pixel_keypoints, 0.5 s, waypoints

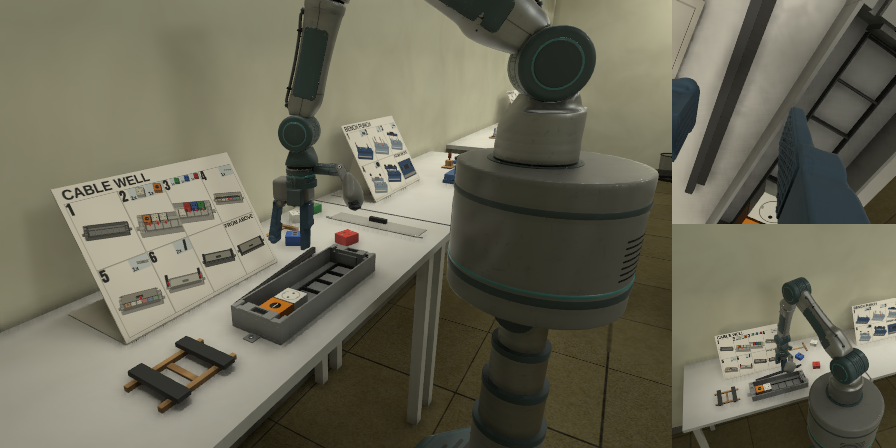R -76 43 1004, 0 94 33, 95 10 -29, 59. Base. Camera 469, 0 -94 -34

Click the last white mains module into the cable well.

R467423658454490644481490664 B500500500
